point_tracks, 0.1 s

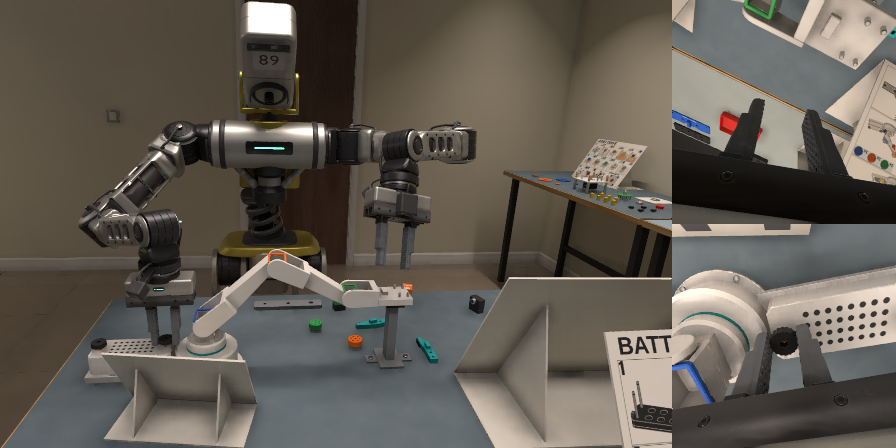R -312 207 823, -4 96 28, -98 1 -18, 25. L 100 64 785, -10 98 -17, 93 15 32, 37. Base. Camera 513, 4 -96 -28
0: (159.9, 275.4, 0.789)
1: (177.4, 335.3, 0.827)
2: (151.8, 336.8, 0.819)
10: (397.5, 193.4, 0.806)
11: (406.7, 261.9, 0.794)
12: (377.4, 257.8, 0.776)
base: (0.000, 0.000, 0.000)

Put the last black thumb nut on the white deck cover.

0: (160.0, 275.5, 0.789)
1: (169.2, 337.2, 0.820)
2: (160.2, 334.9, 0.826)
10: (397.4, 193.2, 0.806)
11: (406.7, 261.8, 0.794)
12: (377.4, 257.7, 0.776)
